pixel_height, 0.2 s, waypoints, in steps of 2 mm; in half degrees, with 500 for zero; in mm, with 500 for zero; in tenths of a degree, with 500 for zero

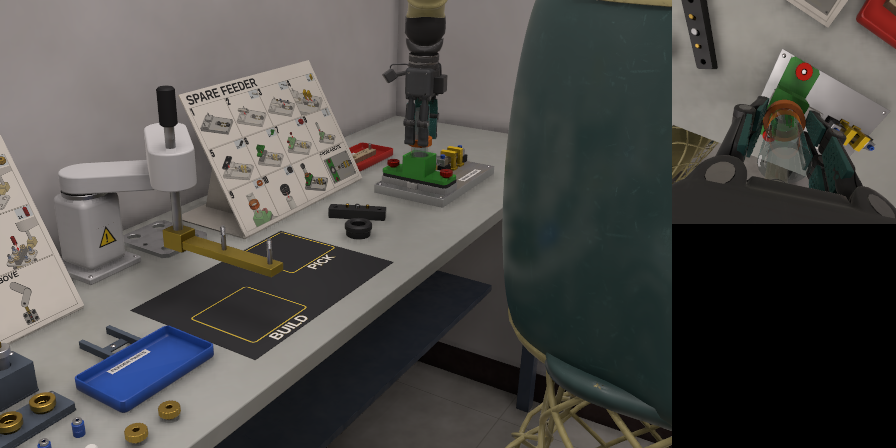R 183 460 1610, 0 100 0, 41 0 91, 50. Base. Camera 1449, 0 38 92, 100 0 0

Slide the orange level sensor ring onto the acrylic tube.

R420141485500500500490 B500500500
